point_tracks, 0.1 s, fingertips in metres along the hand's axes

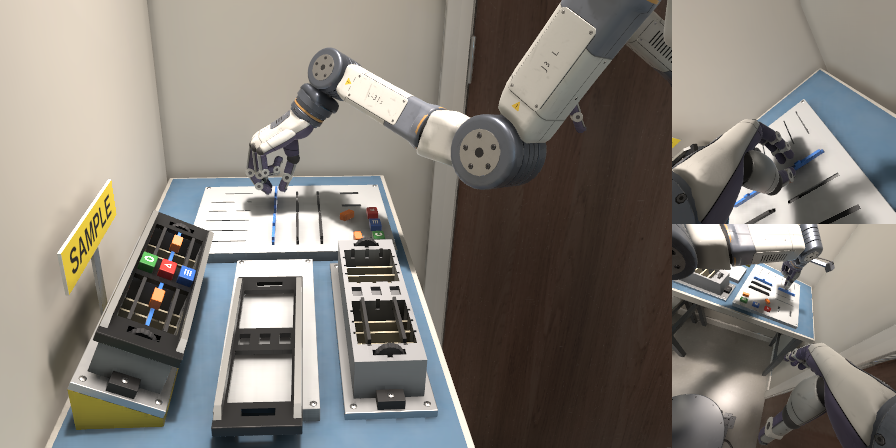R 357 -165 1110, 9 96 26, -97 2 24, 96, tips 15 -12 123, 21 106 124, 4 106 125, -13 107 122, -28 104 102. L -107 -69 1132, -1 90 43, 100 -2 6, 10, tips 15 -34 124, 24 -59 126, 7 -60 125, -10 -40 66, -21 -39 59. Base. Camera 470, 1 -90 -44
0: (543.0, 55.0, 1.079)
1: (578.9, 125.0, 1.096)
2: (508.1, 128.9, 1.124)
3 thumb: (0.015, -0.012, 0.123)
4 index: (0.021, 0.106, 0.124)
5 middle: (0.004, 0.106, 0.125)
6 ring: (-0.013, 0.107, 0.122)
7 little: (-0.028, 0.104, 0.102)
10: (271.9, 116.8, 1.080)
11: (282.8, 183.4, 1.133)
12: (265.4, 183.6, 1.131)
13 thumb: (0.015, -0.034, 0.124)
14 index: (0.024, -0.059, 0.126)
15 middle: (0.007, -0.060, 0.125)
16 ring: (-0.010, -0.040, 0.066)
17 little: (-0.021, -0.039, 0.059)
base: (0.000, 0.000, 0.000)

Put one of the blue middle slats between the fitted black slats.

10: (272.4, 126.7, 1.088)
11: (283.1, 192.3, 1.141)
12: (265.7, 192.5, 1.139)
14 index: (0.024, -0.060, 0.125)
17 little: (-0.022, -0.040, 0.059)
